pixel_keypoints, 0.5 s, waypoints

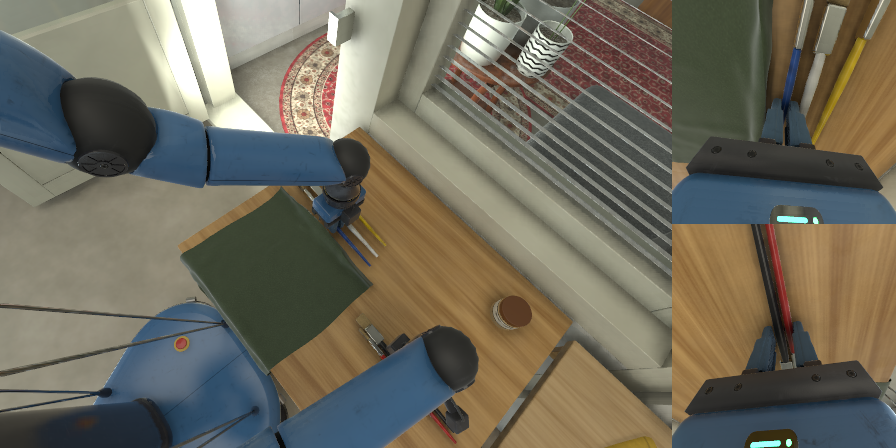R 115 263 624, -10 43 90, -76 55 -35, 27. L -3 -1 740, -9 43 90, 77 -55 34, 10. Base. Camera 679, 9 -43 -90

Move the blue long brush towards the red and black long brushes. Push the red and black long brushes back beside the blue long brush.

R583705488570699489554722492 L503453488501492488494499492
